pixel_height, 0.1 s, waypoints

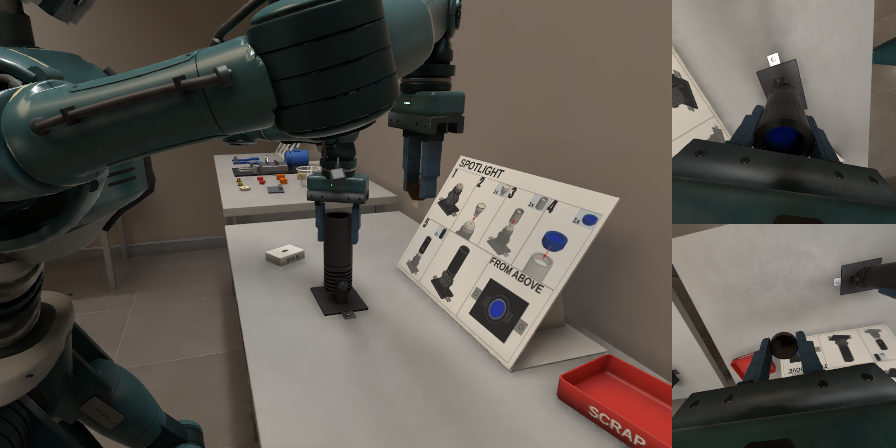R 112 127 572, 0 100 0, -33 0 94, 34. L 4 280 807, 0 100 0, -97 0 24, 56. Base. Camera 419, 0 30 95, 100 0 0

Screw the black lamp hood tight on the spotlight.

R418184292500500500494 L336235137500525500490 B500500500
